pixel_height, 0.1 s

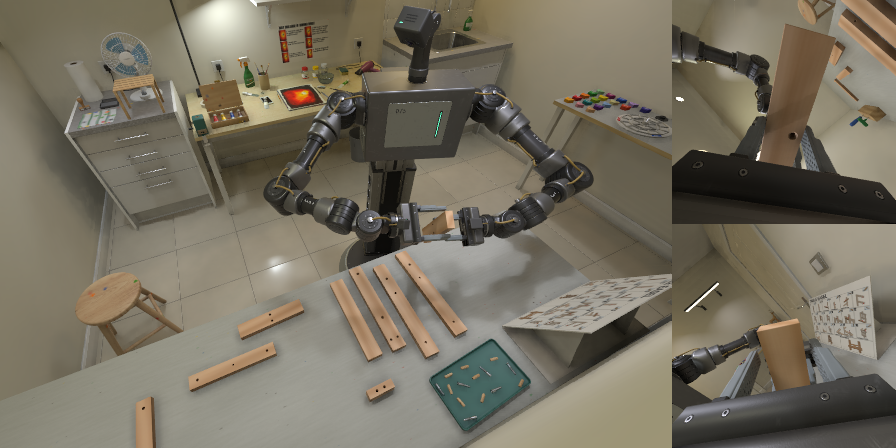R 285 614 582, 100 0 5, 4 49 -87, 70. L 295 677 617, -100 0 -6, 5 49 -87, 47. Base. Camera 975, -1 73 69, 100 2 0

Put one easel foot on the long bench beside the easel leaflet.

R440222361 L438227299500500500490 B500500500
